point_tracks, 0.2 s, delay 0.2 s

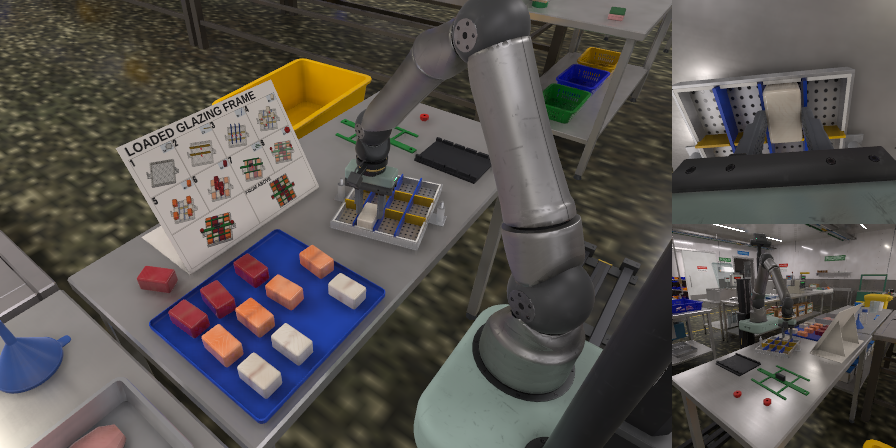R 80 -32 1111, 1 76 65, -92 -24 30, 41. Base. Camera 749, -1 -76 -65
0: (370.6, 167.2, 1.033)
1: (380.9, 212.4, 1.102)
2: (356.8, 206.5, 1.120)
base: (0.000, 0.000, 0.000)

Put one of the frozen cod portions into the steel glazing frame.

0: (370.8, 168.2, 1.033)
1: (384.0, 214.0, 1.101)
2: (354.0, 206.6, 1.123)
